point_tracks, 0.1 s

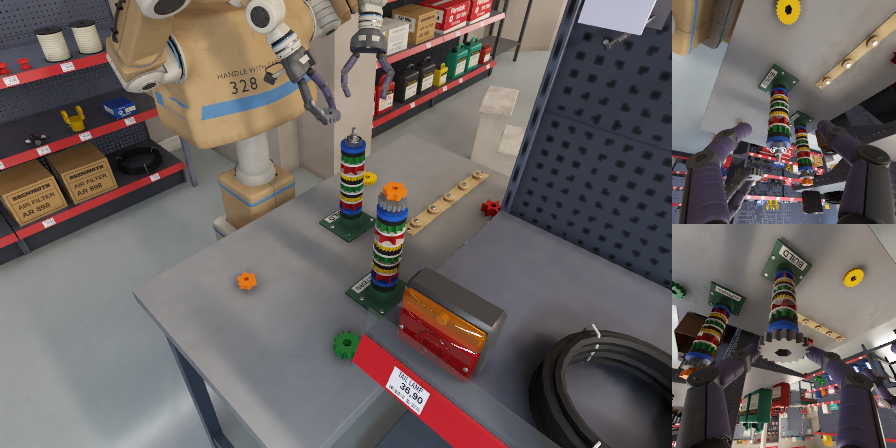R -19 -255 969, 52 72 46, 23 -63 74, 51, tips 0 -35 146, 0 33 147. L 75 -335 1089, -5 98 21, 99 7 -7, 74, tips 0 46 146, 0 -45 147. Base. Camera 754, 1 -76 -65
0: (296.9, 62.8, 0.914)
1: (322.5, 117.3, 0.943)
2: (330.2, 103.5, 0.995)
3: (0.000, -0.035, 0.146)
4: (0.000, 0.033, 0.147)
10: (368.1, 40.9, 1.063)
11: (383.2, 92.2, 1.086)
12: (346.3, 90.3, 1.092)
13: (0.000, 0.046, 0.146)
14: (0.000, -0.045, 0.147)
base: (0.000, 0.000, 0.000)

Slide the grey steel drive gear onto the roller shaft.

0: (313.4, 62.3, 0.907)
1: (339.6, 115.7, 0.940)
2: (345.4, 104.8, 0.982)
3: (0.000, -0.026, 0.145)
4: (0.000, 0.020, 0.144)
10: (368.4, 41.0, 1.064)
11: (383.6, 92.2, 1.086)
12: (346.6, 90.4, 1.093)
